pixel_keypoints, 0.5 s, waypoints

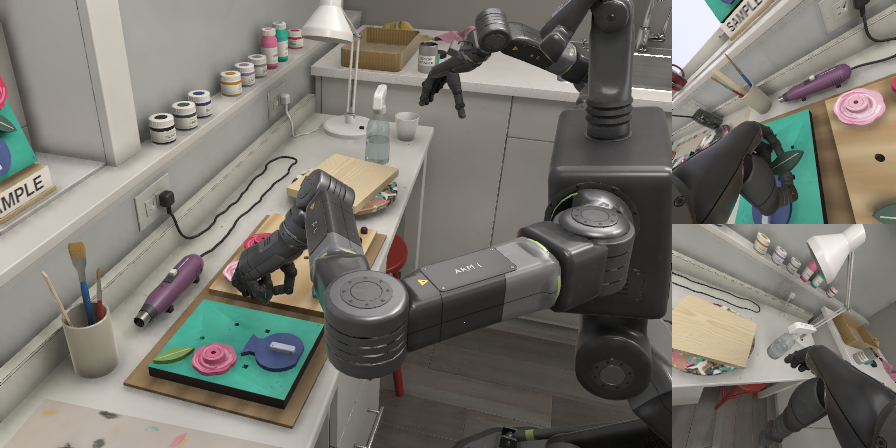R 253 -278 1516, -1 87 49, -66 -37 65, 96, tips 15 -12 123, 21 106 124, 4 106 125, -13 107 122, -28 104 102. L -120 126 1089, 1 86 51, 100 -6 8, 11, tips 18 -29 106, 18 -64 108, 6 -45 63, -10 -43 56, -22 -42 51. Base. Camera 1500, 1 -87 -50

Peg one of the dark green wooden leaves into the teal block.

R609249500 L403579419416668426404674421t500493497i501509496m500501500r500500500l501501501 B500500500
